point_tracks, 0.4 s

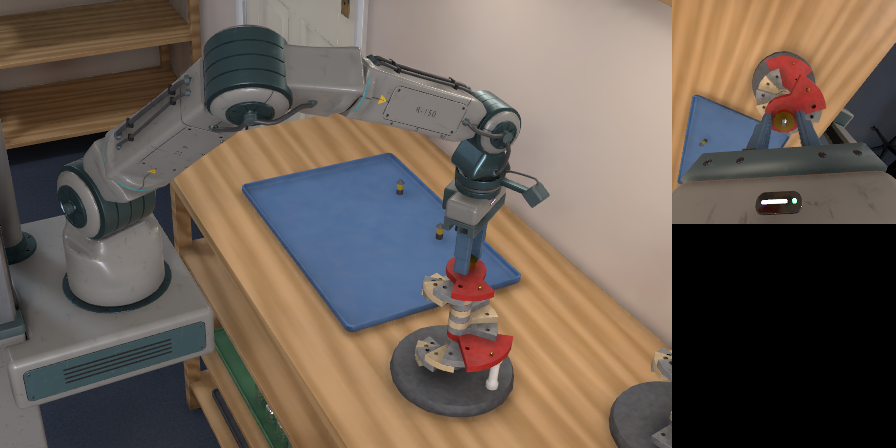R 195 50 1358, -3 83 55, -52 46 -72, 35. Base. Camera 1024, 3 -83 -56
0: (477.2, 187.4, 1.291)
1: (475.2, 247.8, 1.377)
2: (459.4, 266.0, 1.338)
base: (0.000, 0.000, 0.000)

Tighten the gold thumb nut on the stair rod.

0: (476.9, 187.4, 1.291)
1: (474.1, 248.8, 1.376)
2: (459.9, 265.0, 1.340)
